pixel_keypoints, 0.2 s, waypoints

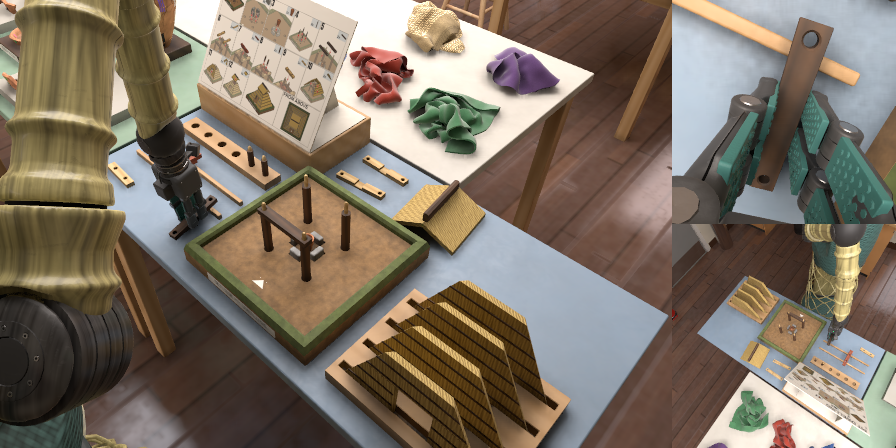R -313 -25 1248, 5 62 79, 80 44 -40, 20. Base. Camera 877, 0 -70 -72

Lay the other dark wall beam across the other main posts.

R341425500351477498361487501 B500500500
